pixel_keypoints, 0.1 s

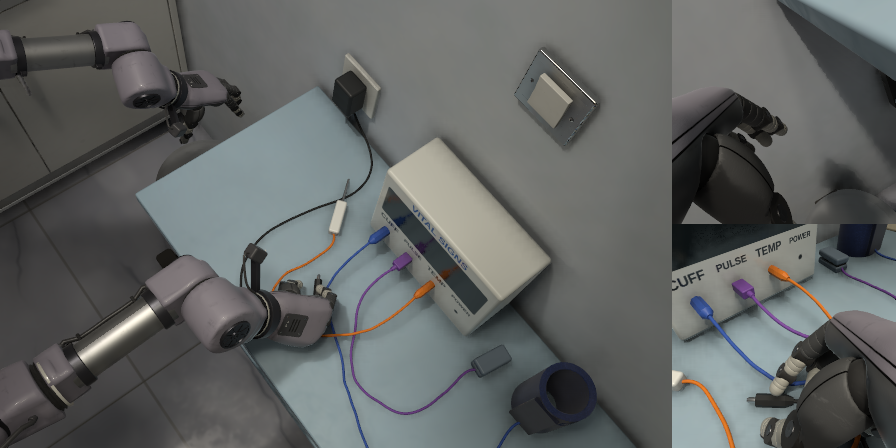R -42 102 1058, 0 -20 98, 93 37 7, 9, tips 15 29 124, 22 63 125, 5 44 75, -11 40 66, -27 38 59. L -235 -190 1296, -9 41 91, -79 53 -31, 96, tips 15 12 123, 26 -105 124, 5 -106 125, -16 -106 122, -40 -102 103. Camera 1855, 9 -41 -91

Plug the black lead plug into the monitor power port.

R471637504t500500500i500500500m500500500r500500500l500501500 L370292500349371500401326500
